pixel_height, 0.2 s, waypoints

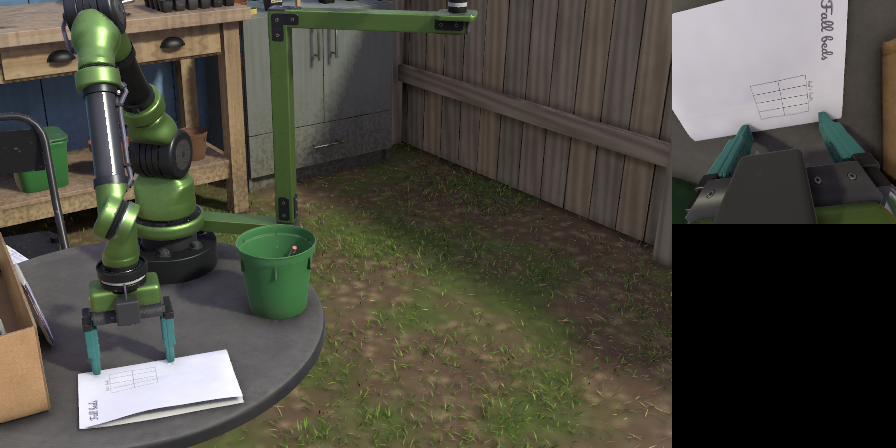R -302 657 1032, 0 100 0, -96 0 -29, 94. Camera 674, 0 40 92, 100 1 0

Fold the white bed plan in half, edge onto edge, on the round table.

R120345037500501500500
